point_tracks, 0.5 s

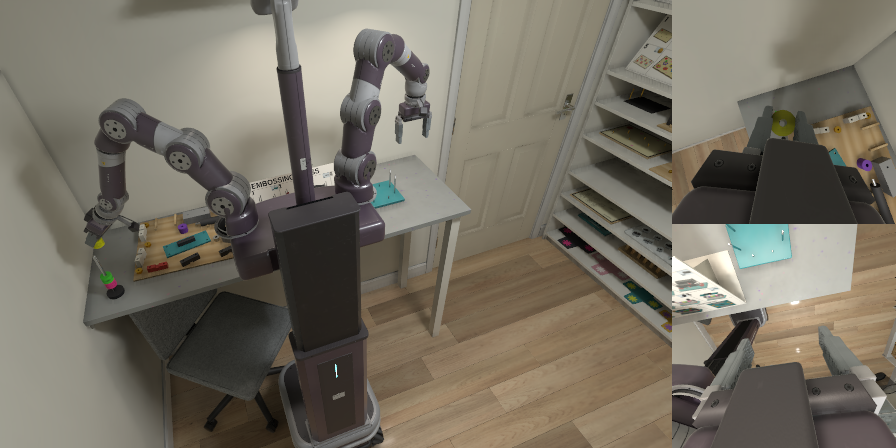R 269 -310 1436, 5 76 65, 94 -25 22, 94. L -777 46 1309, -60 55 59, 15 -64 75, 32. Base. Camera 1094, -5 -76 -65
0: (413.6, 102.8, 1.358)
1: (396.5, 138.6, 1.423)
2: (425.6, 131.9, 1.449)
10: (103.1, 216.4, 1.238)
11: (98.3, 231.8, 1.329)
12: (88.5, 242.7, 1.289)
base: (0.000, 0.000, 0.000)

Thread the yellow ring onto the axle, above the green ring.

10: (97.0, 222.0, 1.234)
11: (88.8, 241.1, 1.310)
12: (85.3, 245.4, 1.295)
